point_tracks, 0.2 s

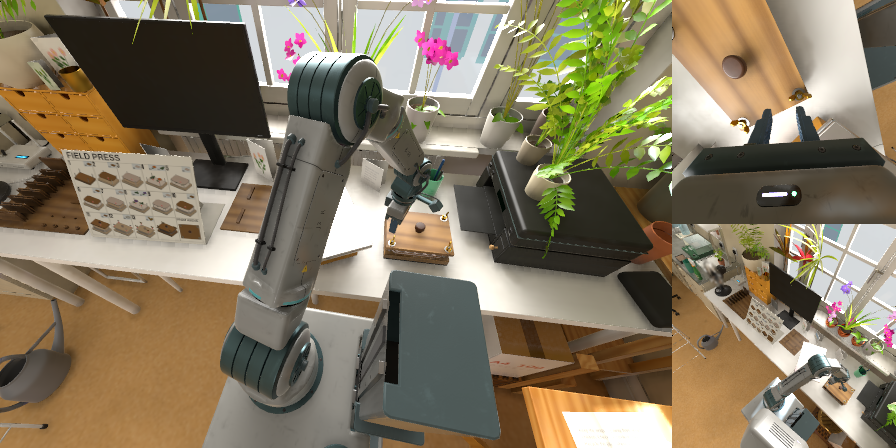R 184 2 805, 0 61 79, -52 68 -52, 34. Base. Head -80 53. Camera 774, 0 -61 -80
0: (402.6, 196.7, 0.709)
1: (398.1, 217.7, 0.819)
2: (391.1, 229.6, 0.791)
base: (0.000, 0.000, 0.000)
head: (-1.400, 0.919)

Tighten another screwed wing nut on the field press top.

0: (402.9, 202.0, 0.699)
1: (394.0, 221.4, 0.811)
2: (395.6, 235.7, 0.778)
